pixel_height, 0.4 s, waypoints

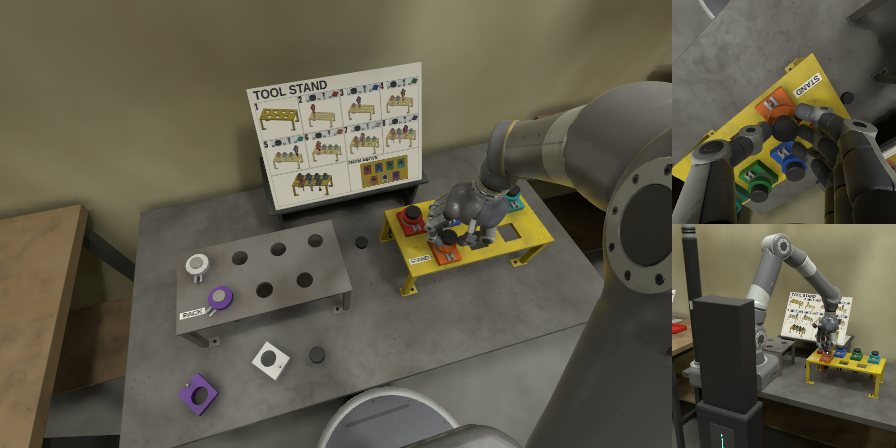R 267 624 373, -5 100 4, -90 -7 44, 32, tips 0 -28 175, 30 22 177, 0 28 178, -30 22 177. Base. Camera 839, 0 84 54, 100 0 0

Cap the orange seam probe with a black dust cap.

R450233212498500495485t500506498i500500500m500491498r500500500 B500500500
